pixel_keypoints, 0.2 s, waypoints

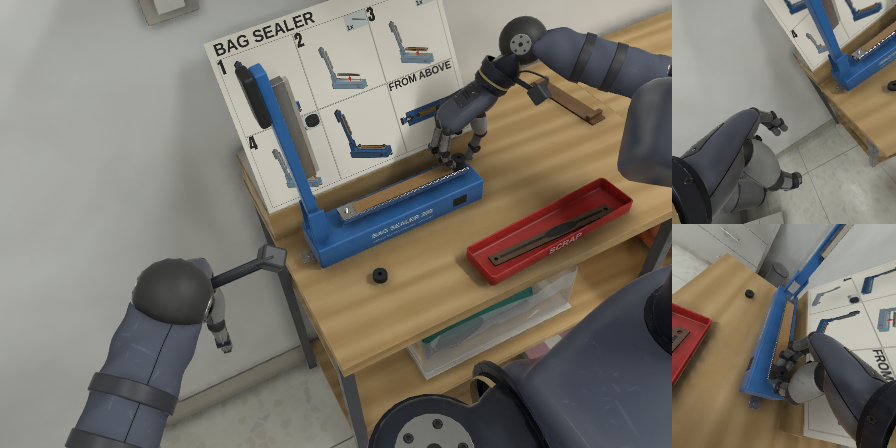R 220 -120 1038, 13 65 75, -96 26 -6, 20, tips 15 30 124, 24 65 125, 7 65 125, -10 40 61, -21 40 55. L -156 123 760, 13 66 74, 41 65 -64, 70, tips 15 -5 124, 24 -89 125, 7 -89 125, -10 -40 66, -21 -39 60. Base. Camera 810, -12 -66 -74

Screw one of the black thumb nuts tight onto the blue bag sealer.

R624317501629399497615398504t501507498i499496499m500495498r500500498l500500498 L351555500391681498371600502t500500500i500501500m500501500r500500500l500500499 B500500500
